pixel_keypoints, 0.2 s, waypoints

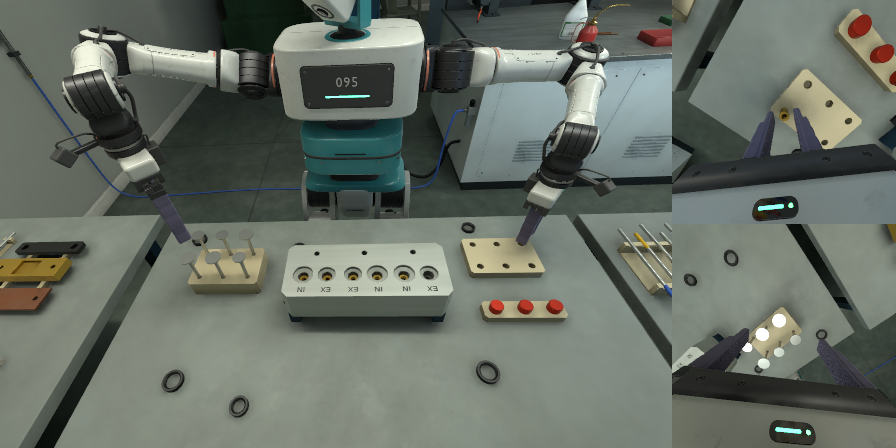R -343 -12 664, 7 70 71, -64 -51 57, 128. L 469 24 789, 7 70 71, -69 54 -47, 35. Base. Camera 664, -7 -70 -71

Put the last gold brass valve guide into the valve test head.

L707458500686516510689510489 B500500500
